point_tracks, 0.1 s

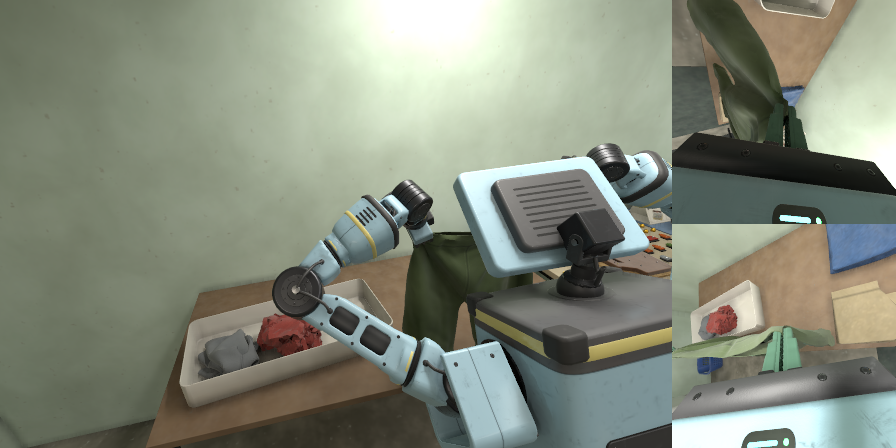R 567 -34 926, -34 52 78, 93 10 35, 2. L 222 38 886, 28 43 86, -30 -81 50, 5. Base. Camera 906, -9 -91 -40
0: (571.6, 185.3, 0.833)
1: (530.5, 210.6, 0.923)
2: (536.0, 211.5, 0.930)
10: (412.8, 217.5, 0.783)
11: (414.1, 233.1, 0.892)
12: (418.0, 240.6, 0.880)
base: (0.000, 0.000, 0.000)

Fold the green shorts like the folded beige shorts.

0: (569.8, 192.9, 0.838)
1: (530.2, 218.5, 0.927)
2: (535.3, 219.2, 0.933)
10: (413.7, 226.6, 0.788)
11: (414.3, 241.8, 0.897)
12: (418.5, 249.9, 0.883)
